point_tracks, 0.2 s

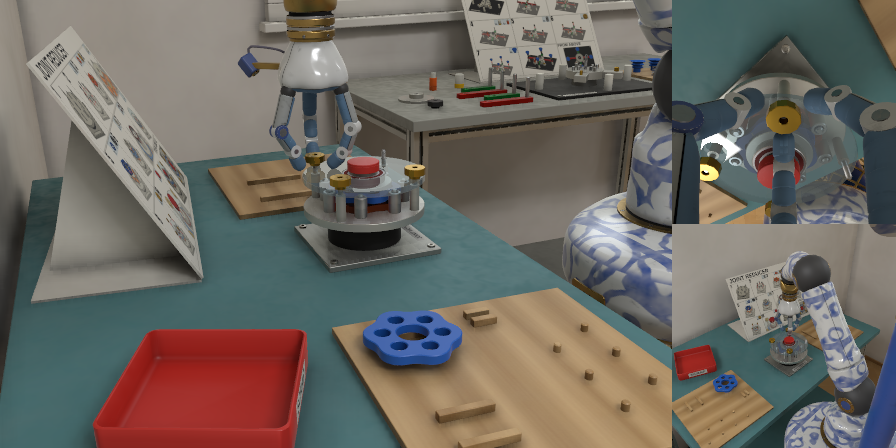R -27 -89 933, 2 94 35, 78 -24 58, 34, tips 0 -25 146, 21 13 147, -21 12 146. Base. Camera 361, -3 -93 -36
0: (311.0, 61.9, 0.890)
1: (297.6, 158.9, 0.917)
2: (330.3, 151.4, 0.948)
3: (0.000, -0.025, 0.146)
4: (0.021, 0.013, 0.147)
5: (-0.021, 0.012, 0.146)
base: (0.000, 0.000, 0.000)

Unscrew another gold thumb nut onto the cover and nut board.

0: (311.1, 61.7, 0.890)
1: (300.6, 158.1, 0.920)
2: (327.6, 151.9, 0.946)
3: (0.000, -0.020, 0.146)
4: (0.016, 0.010, 0.147)
5: (-0.017, 0.010, 0.146)
